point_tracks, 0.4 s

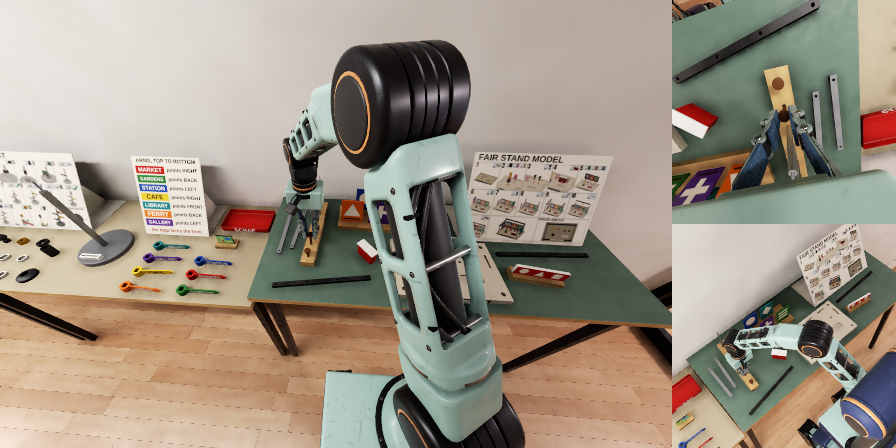R -83 26 718, -1 70 72, -100 -5 4, 18. Base. Camera 618, 0 -70 -72
0: (305.7, 202.5, 0.632)
1: (314.9, 231.4, 0.717)
2: (303.2, 230.8, 0.719)
base: (0.000, 0.000, 0.000)

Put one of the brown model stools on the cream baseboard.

0: (305.8, 200.5, 0.628)
1: (313.5, 229.8, 0.713)
2: (304.7, 229.3, 0.714)
